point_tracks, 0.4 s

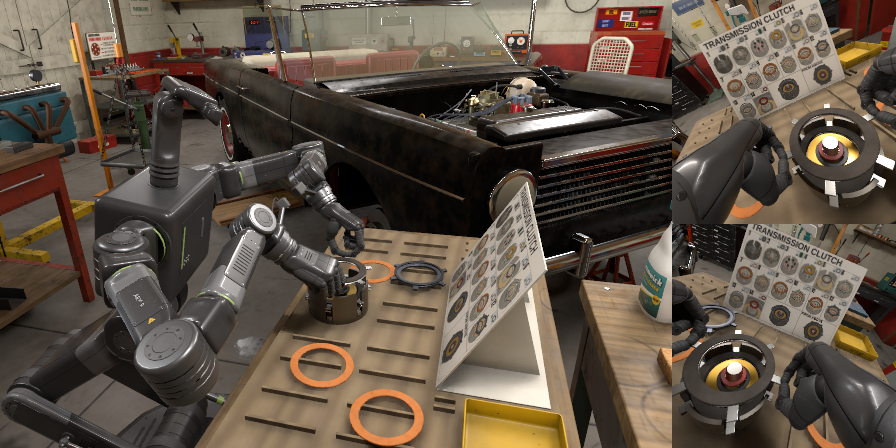R -16 143 1030, 19 75 63, 95 2 -32, 0, tips 17 40 106, 19 50 107, 7 44 69, -10 41 61, -21 40 55. L 26 84 1169, 1 100 10, -96 -2 30, 0, tips 17 -40 106, 19 -50 107, 7 -44 68, -10 -41 60, -21 -41 55. Base. Camera 642, -3 -92 -40
0: (314.6, 250.4, 0.955)
1: (322.7, 291.0, 1.034)
2: (331.7, 291.6, 1.027)
3: (0.017, 0.040, 0.106)
4: (0.019, 0.050, 0.107)
5: (0.007, 0.044, 0.069)
6: (-0.010, 0.041, 0.061)
7: (-0.021, 0.040, 0.055)
10: (345.4, 208.0, 1.158)
11: (341.7, 258.1, 1.172)
12: (349.8, 258.5, 1.166)
13: (0.017, -0.040, 0.106)
14: (0.019, -0.050, 0.107)
15: (0.007, -0.044, 0.068)
16: (-0.010, -0.041, 0.060)
17: (-0.021, -0.041, 0.055)
base: (0.000, 0.000, 0.000)

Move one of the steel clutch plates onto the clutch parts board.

0: (327.4, 251.6, 0.949)
1: (334.6, 292.4, 1.028)
2: (343.7, 293.0, 1.021)
3: (0.017, 0.042, 0.105)
4: (0.020, 0.049, 0.106)
5: (0.007, 0.044, 0.068)
10: (355.7, 208.7, 1.149)
11: (351.9, 259.2, 1.163)
12: (360.1, 259.6, 1.157)
13: (0.018, -0.042, 0.105)
14: (0.020, -0.048, 0.106)
15: (0.007, -0.044, 0.069)
16: (-0.010, -0.041, 0.061)
17: (-0.021, -0.040, 0.055)
